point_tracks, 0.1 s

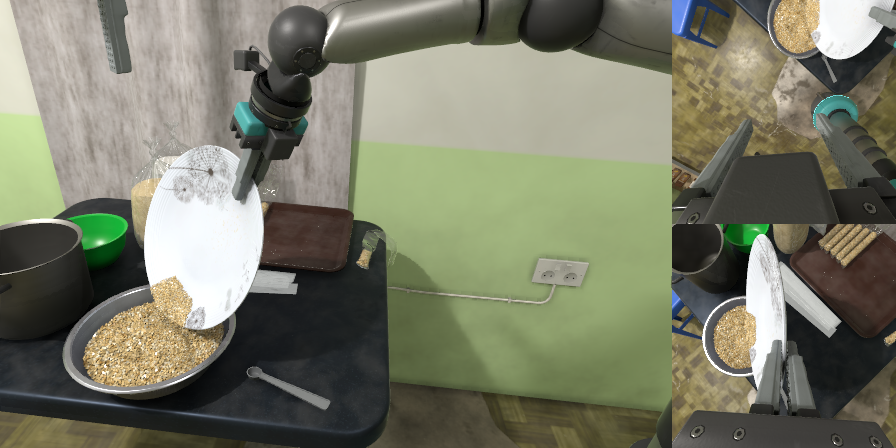R -128 -48 590, -41 61 68, 78 -15 60, 6. L -190 -108 271, -5 88 47, 77 -26 58, 80. Camera 510, 5 -88 -47
0: (269.2, 122.8, 0.509)
1: (235.0, 189.9, 0.583)
2: (251.7, 188.1, 0.598)
10: (-23.4, -195.4, 0.215)
11: (123.2, 53.2, 0.300)
12: (-61.5, 57.9, 0.242)

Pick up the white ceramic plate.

0: (267.8, 121.0, 0.507)
1: (234.2, 187.7, 0.582)
2: (247.3, 186.1, 0.595)
10: (-23.2, -196.0, 0.215)
11: (123.4, 53.0, 0.300)
12: (-61.5, 57.7, 0.242)
